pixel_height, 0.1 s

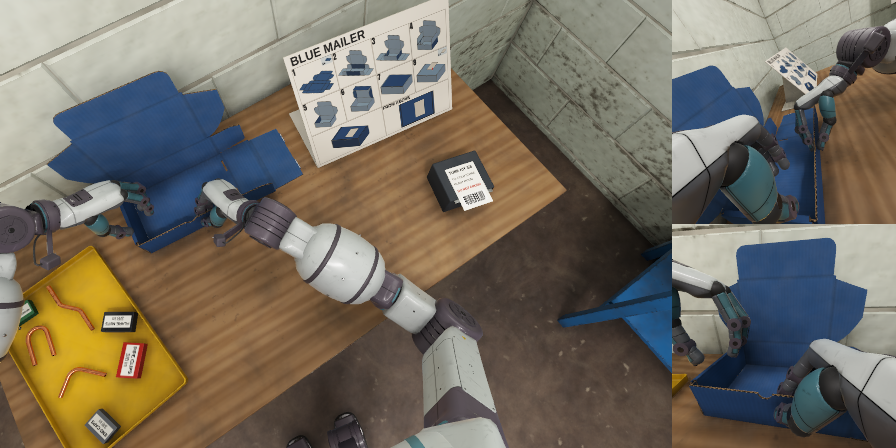R -321 916 343, -57 81 -11, -39 -15 91, 0, tips 22 48 152, 31 64 155, 7 67 154. L -452 848 310, 18 98 2, -58 12 -81, 40, tips 21 -28 153, 29 -88 155, 6 -88 154. Base. Camera 978, 0 94 33, 100 0 0

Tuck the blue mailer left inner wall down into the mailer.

R206226062499507500500t500526489i497477489m500491495 L140228130500489491499t501501499m500500500 B500500500
